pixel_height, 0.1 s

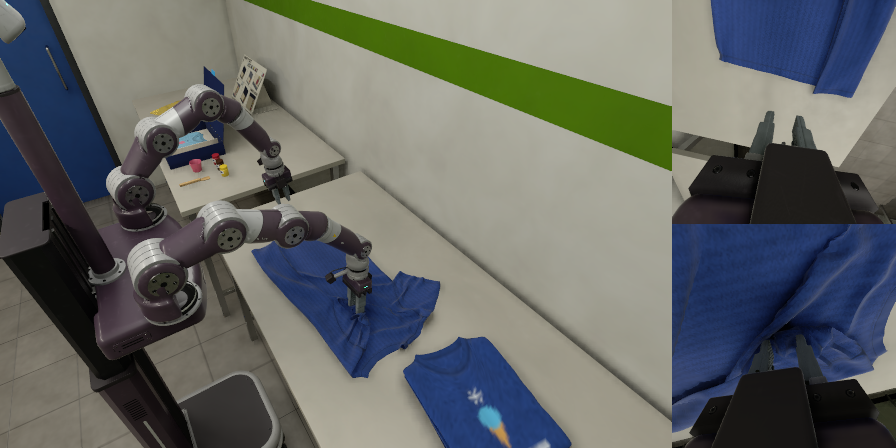R 16 998 823, -5 98 -17, 52 -12 -85, 34. L -242 843 1216, 7 100 6, -86 9 -51, 28. Base. Camera 1034, -3 63 78, 100 5 0

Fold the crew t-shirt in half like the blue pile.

R356299058 L282201178499500501511
